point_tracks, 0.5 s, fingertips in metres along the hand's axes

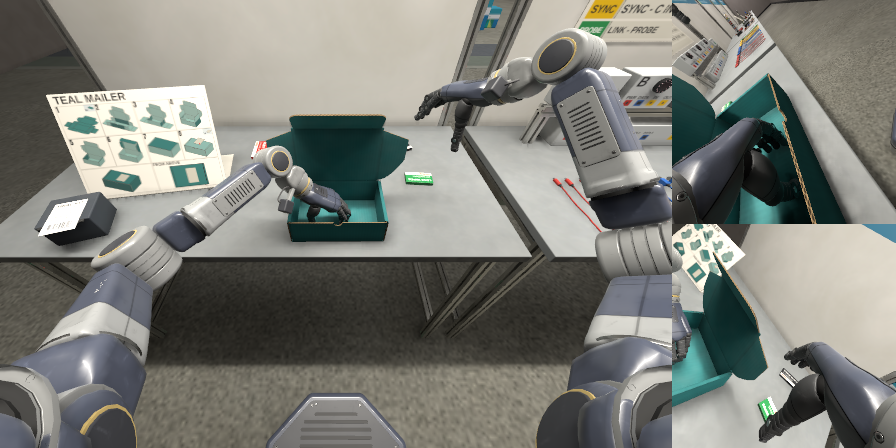R 235 -218 571, -14 49 86, -55 -76 35, 96, tips 15 -12 123, 21 105 124, 4 106 125, -13 107 121, -27 103 103. L -24 5 692, 1 66 75, -100 7 -5, 56, tips 15 -14 123, 21 -83 125, 4 -86 125, -13 -88 121, -27 -87 110. Base. Head 0 49. Camera 1400, 0 -66 -75
0: (467.2, 77.4, 0.468)
1: (454.1, 145.4, 0.551)
2: (419.4, 114.0, 0.591)
3 thumb: (0.015, -0.012, 0.123)
4 index: (0.021, 0.105, 0.124)
5 middle: (0.004, 0.106, 0.125)
6 ring: (-0.013, 0.107, 0.121)
7 little: (-0.027, 0.103, 0.103)
10: (325.1, 192.8, 0.601)
11: (313.2, 225.7, 0.690)
12: (340.0, 223.9, 0.694)
13 thumb: (0.015, -0.014, 0.123)
14 index: (0.021, -0.083, 0.125)
15 middle: (0.004, -0.086, 0.125)
16 ring: (-0.013, -0.088, 0.121)
17 little: (-0.027, -0.087, 0.110)
base: (0.000, 0.000, 0.000)
head: (0.001, 0.850)

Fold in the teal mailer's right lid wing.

0: (465.5, 111.3, 0.556)
1: (455.6, 163.2, 0.647)
2: (417.0, 141.5, 0.661)
3 thumb: (0.015, -0.012, 0.124)
4 index: (0.021, 0.106, 0.124)
7 little: (-0.028, 0.105, 0.102)
10: (324.2, 195.5, 0.609)
11: (310.8, 227.9, 0.697)
12: (340.4, 225.9, 0.701)
13 thumb: (0.015, -0.008, 0.125)
14 index: (0.021, -0.086, 0.125)
17 little: (-0.028, -0.090, 0.109)
head: (-0.001, 0.850)
